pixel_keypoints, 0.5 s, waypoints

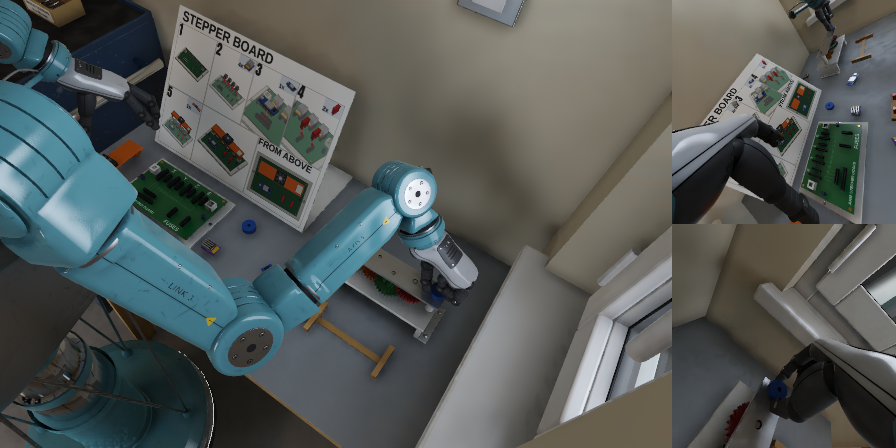R 169 110 758, -7 58 81, 80 52 -30, 10, tips 10 28 124, 19 64 126, 6 44 71. L -389 -174 834, -7 58 81, -95 22 -24, 96, tips 15 12 123, 21 -106 124, 4 -106 125. Base. Camera 786, 7 -58 -81

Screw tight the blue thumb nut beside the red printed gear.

R623539500592587501612607498t506495499i496506500m500500500 L262271499 B500500500
